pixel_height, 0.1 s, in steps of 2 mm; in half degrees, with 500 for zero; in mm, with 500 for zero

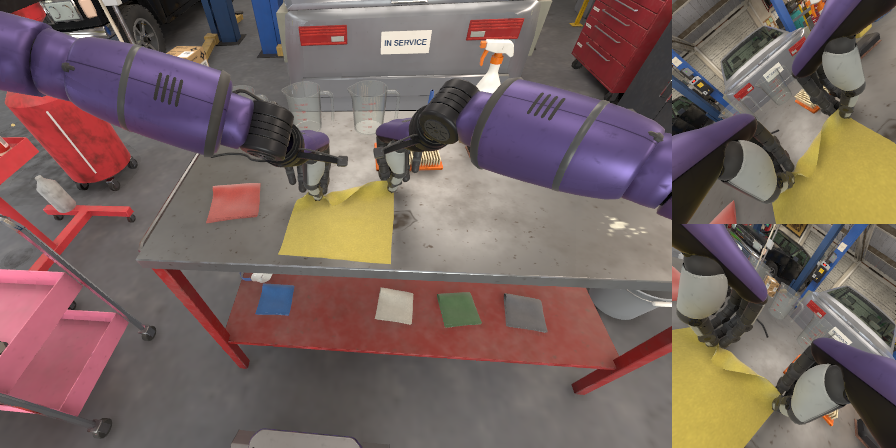R 118 591 676, -1 100 5, -26 -5 97, 0, tips 27 70 218, 37 94 221, 7 95 220, -22 89 213, -48 93 191. L -85 592 652, 1 100 5, -18 5 -98, 0, tips 27 -73 215, 36 -97 219, 7 -95 218, -22 -93 213, -49 -97 191. Camera 1506, -5 75 66, 100 6 0

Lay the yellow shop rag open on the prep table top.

R390181457500500500524t499482500i499517499m500513499r500524501l500520501 L317190456500500500527t500521502i500485500m500484501r500481500l500483500
